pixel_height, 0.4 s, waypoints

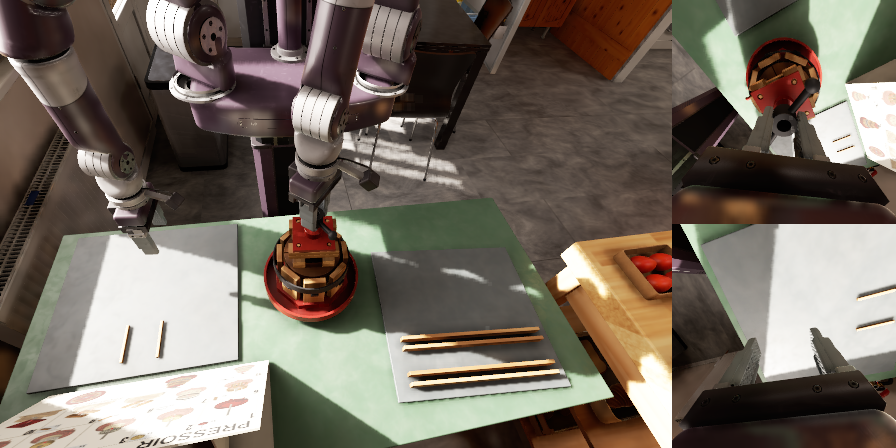R -354 630 421, 0 100 0, 10 0 -100, 70. L 1 486 386, 0 100 0, -49 0 -87, 31. Base. Camera 760, 7 80 60, 100 -9 0

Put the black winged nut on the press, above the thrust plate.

R154234129500500500500 L314209290500500499515 B500500500
